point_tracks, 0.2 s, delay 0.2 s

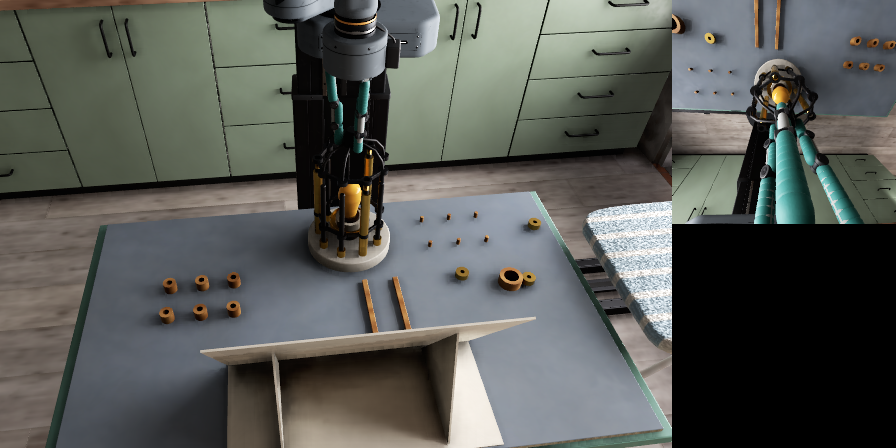R 28 -152 1017, 0 73 69, -58 56 -59, 31. Base. Camera 863, 1 -72 -69
0: (352.8, 75.0, 0.935)
1: (359.2, 129.8, 1.032)
2: (342.9, 143.4, 1.002)
base: (0.000, 0.000, 0.000)

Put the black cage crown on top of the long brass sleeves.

0: (352.0, 87.6, 0.951)
1: (357.4, 141.4, 1.047)
2: (343.7, 153.1, 1.021)
